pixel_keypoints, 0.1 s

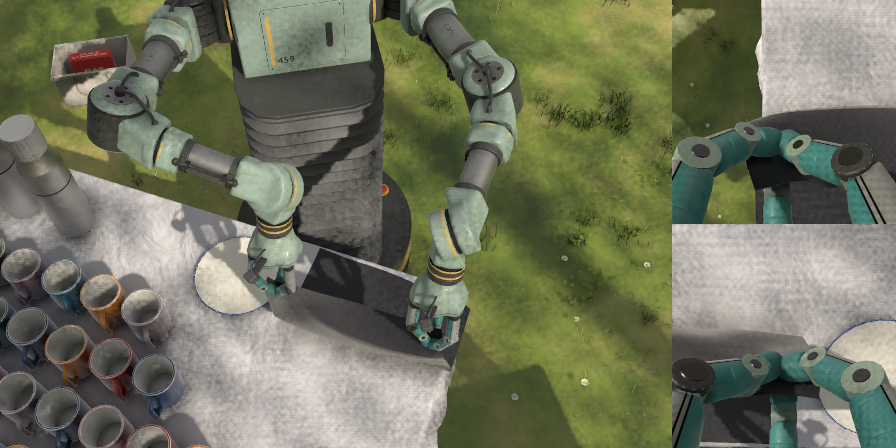R -110 118 1251, -4 74 67, -62 -54 56, 0, tips 0 -9 143, 4 2 142, -7 4 142. L 160 200 1181, -9 80 59, -98 2 -17, 0, tips 0 1 145, 7 -5 143, -5 -9 145. Camera 1278, -5 -56 -83

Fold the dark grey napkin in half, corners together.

R451509530457591520444573530t500520487i476487479m524486479 L610586526583663522611661527t500475481i473516477m526521474
